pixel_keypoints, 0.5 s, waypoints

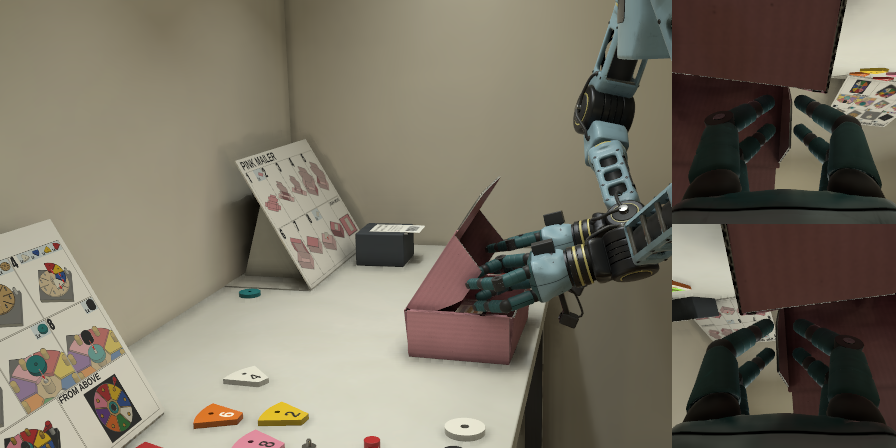R 282 58 1434, -88 23 41, -41 9 -91, 19, tips 19 -18 131, 19 17 131, -19 18 131, -19 -19 131. L 217 98 1252, -91 26 33, -24 31 -92, 19, tips 18 18 131, 19 -17 131, -19 -18 131, -19 19 131. Base. Camera 1263, -4 -98 -20

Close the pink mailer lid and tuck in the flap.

R740522495673543497668548493t500499500i500501500m500501500r500499501 L733564496652600494654583497t500501500i500499500m500499500r500500501 B500500500
